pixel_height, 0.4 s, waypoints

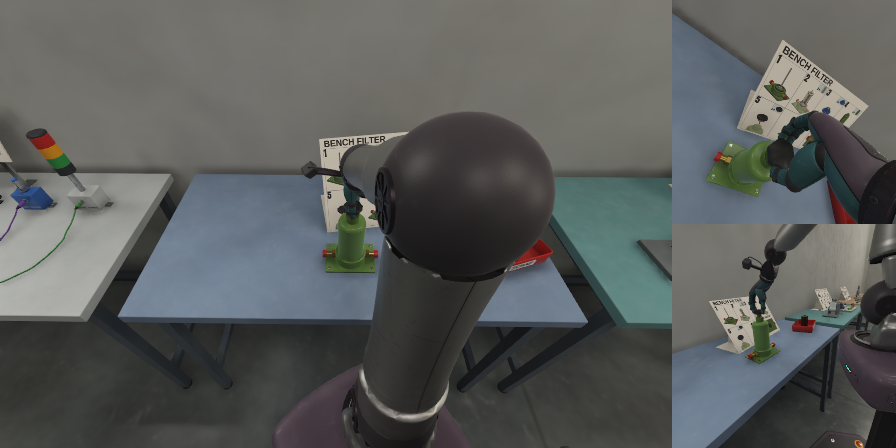R 43 519 546, 0 100 0, 12 0 99, 42, tips 14 19 124, 24 75 125, 6 76 125, -10 43 55, -22 42 51. Base. Camera 742, 0 73 68, 100 0 0

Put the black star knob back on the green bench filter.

R352206222500576499485t505537488i498481495m500481494r500500500l500500500 B500500500
